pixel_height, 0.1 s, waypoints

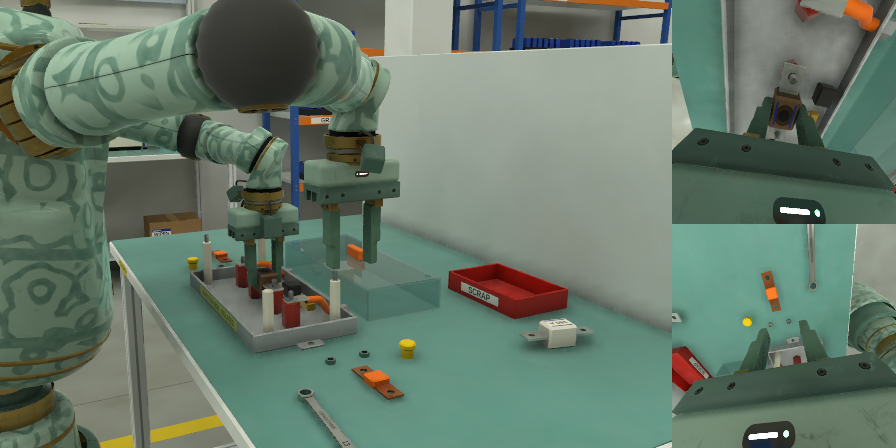R 21 221 788, 0 100 0, -89 0 -46, 42. L -121 337 1064, 0 100 0, 89 0 46, 33. Base. Camera 392, 0 22 97, 100 0 0

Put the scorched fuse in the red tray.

R351254171501500500500 L264276055500500501479 B500500500
